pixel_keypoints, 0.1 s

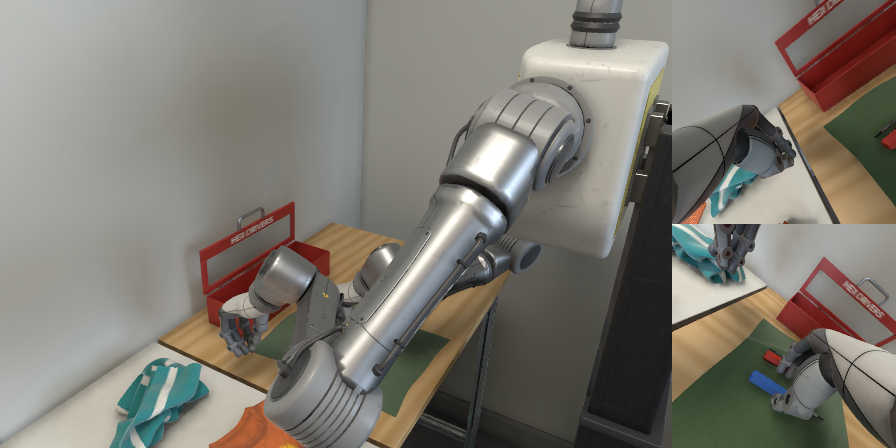R -4 246 1206, -4 90 43, -87 -24 43, 32, tips 15 27 134, 25 75 135, 6 75 135, -12 75 131. L -168 236 1071, 0 90 43, 84 24 -49, 0, tips 18 -48 134, 26 -56 136, 6 -53 135, -11 -55 131. Base. Camera 1570, 1 -91 -42

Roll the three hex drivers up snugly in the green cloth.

R499570501507646501487636501t500500500i500500500m500500500r500500500 L422590544430669541421663543t501490496i497509496m500502499r500500500
